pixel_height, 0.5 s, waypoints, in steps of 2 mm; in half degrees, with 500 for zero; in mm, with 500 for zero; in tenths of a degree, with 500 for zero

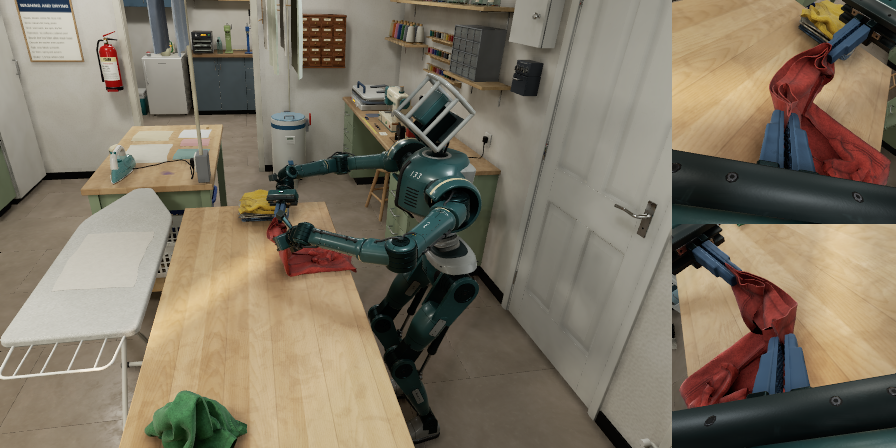R -196 765 1524, -10 53 -84, -97 15 21, 4. L -163 763 1361, -41 52 75, 82 -14 55, 3. Base. Camera 1790, 1 46 89, 100 -2 0

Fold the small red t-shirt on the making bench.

R289214519498478530503 L295235520491521528497 B499500500
